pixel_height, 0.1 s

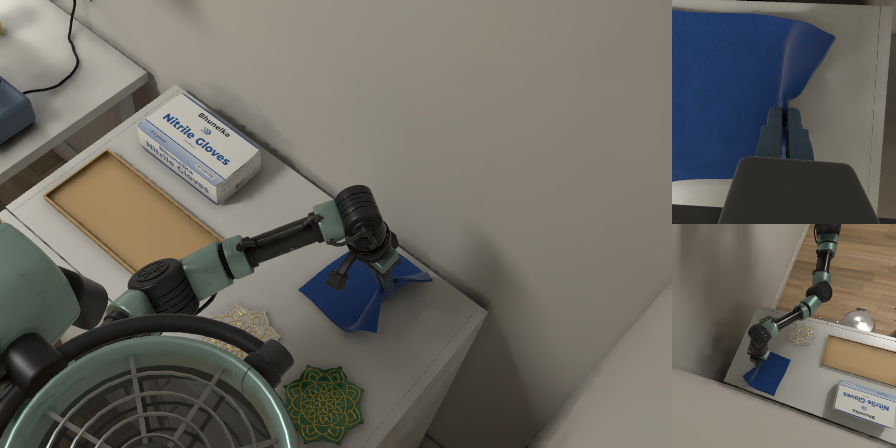R 174 1161 657, 29 96 6, 67 -16 -72, 3. Camera 1233, 6 83 55, 100 -8 0

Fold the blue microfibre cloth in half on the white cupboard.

R368268076493500494498
